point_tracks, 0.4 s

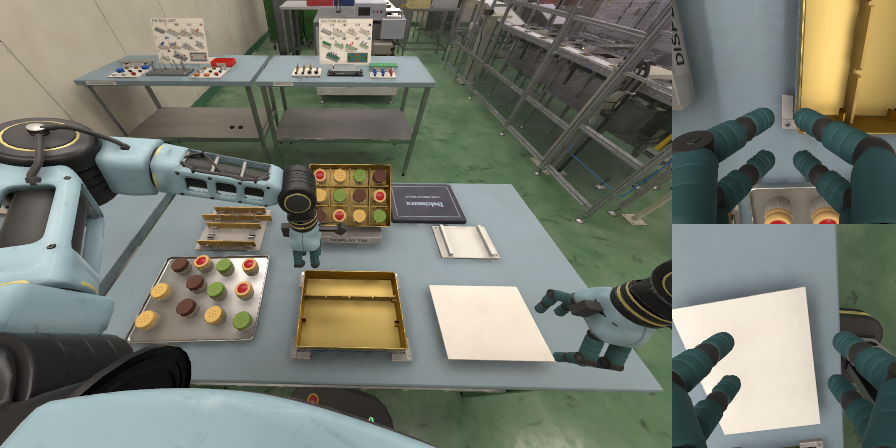R 425 205 422, 0 64 77, -17 76 -63, 70, tips 19 -43 131, 19 43 131, -19 43 131, -19 -43 131. L -66 82 565, 1 64 77, -2 77 -64, 13, tips 19 15 131, 19 -15 131, -19 -15 131, -19 15 131. Base. Head 15 50. Camera 1428, 0 -64 -77
0: (623.9, 309.6, 0.330)
1: (550.4, 307.9, 0.450)
2: (572.6, 358.7, 0.393)
3: (0.019, -0.043, 0.131)
4: (0.019, 0.043, 0.131)
5: (-0.019, 0.043, 0.131)
6: (-0.019, -0.043, 0.131)
10: (303.5, 225.5, 0.473)
11: (308.4, 261.4, 0.555)
12: (309.6, 250.1, 0.576)
13: (0.019, 0.015, 0.131)
14: (0.019, -0.015, 0.131)
15: (-0.019, -0.015, 0.131)
16: (-0.019, 0.015, 0.131)
base: (0.000, 0.000, 0.000)
head: (0.259, 0.872)

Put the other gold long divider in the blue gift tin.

0: (623.8, 309.6, 0.330)
1: (550.5, 308.0, 0.450)
2: (572.6, 358.6, 0.393)
3: (0.019, -0.043, 0.130)
10: (267.3, 203.0, 0.517)
11: (276.4, 239.4, 0.599)
12: (278.7, 229.6, 0.620)
15: (-0.019, -0.016, 0.131)
16: (-0.019, 0.016, 0.131)
